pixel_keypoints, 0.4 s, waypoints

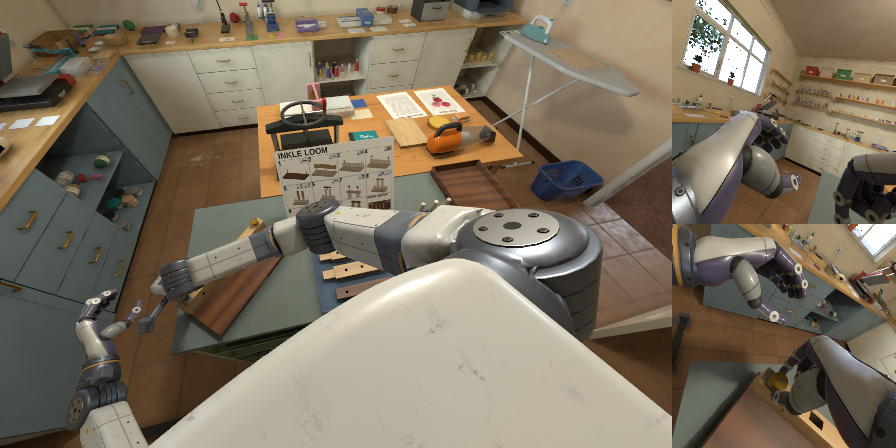R -439 211 652, -4 58 81, -95 -27 15, 12, tips 14 28 125, 16 65 125, 7 45 69, -10 42 62, -22 41 55. L -553 198 597, 12 -60 79, 79 54 29, 46, tips 15 -16 124, 20 -77 125, 4 -77 125, -13 -78 121, -28 -80 109. Base. Camera 1611, 0 -56 -83

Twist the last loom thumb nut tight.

R322585498352612497340606499t488501500i512500500m500500500r500500500l500500499 L244681499304620501274601497t500500500m500500500r500500500l500500501 B500500500
